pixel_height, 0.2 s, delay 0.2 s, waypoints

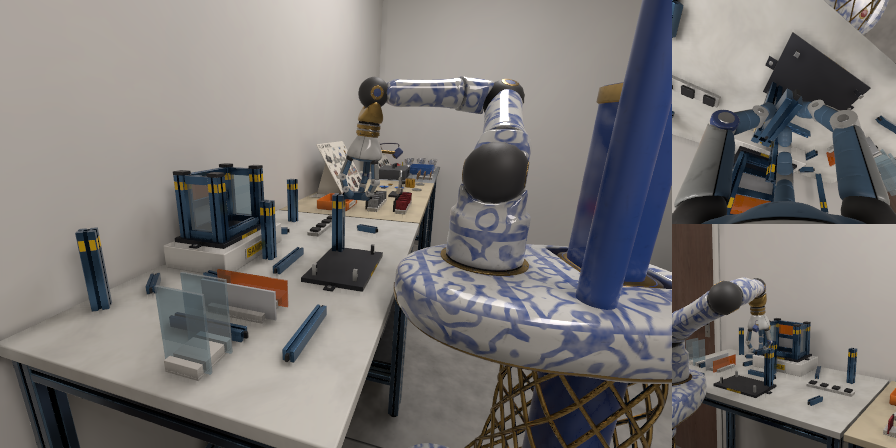R 63 173 897, -11 99 3, -32 -1 -95, 26, tips 0 -19 146, 19 12 146, -19 12 146. Base. Camera 355, 0 28 96, 100 -1 0

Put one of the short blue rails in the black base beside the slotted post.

R358198165500500500485t500513494i495491497m504491497 B500501500
